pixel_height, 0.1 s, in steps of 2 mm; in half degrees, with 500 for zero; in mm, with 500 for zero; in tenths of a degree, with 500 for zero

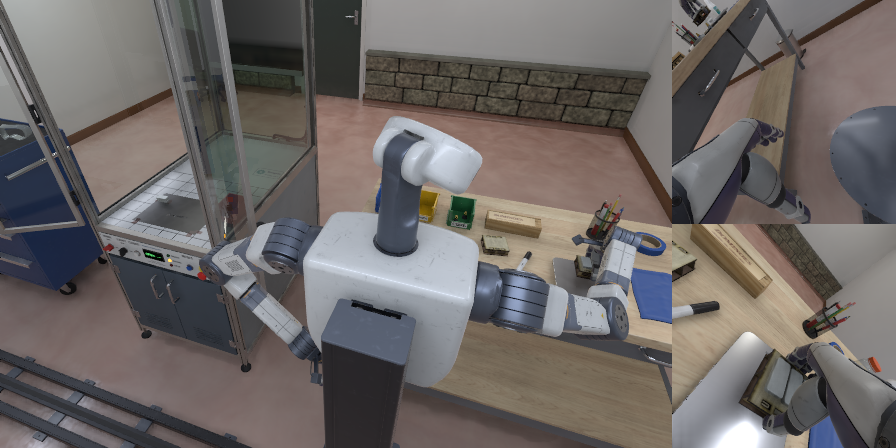R 836 887 941, 11 99 -3, 34 -1 94, 72, tips 15 4 125, 21 92 125, 4 89 125, -13 93 122, -28 89 109. L 13 1131 694, 0 100 0, -98 0 -19, 96, tips 15 12 123, 21 -106 124, 4 -106 125, -13 -107 122, -28 -104 102. Base. Camera 1860, 0 60 80, 100 0 0

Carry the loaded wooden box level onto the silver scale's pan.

R588268483500500500485t500518500i500488501m500499500r500496500l500499500 L340378364500500500500t500500500m500500500 B500500500
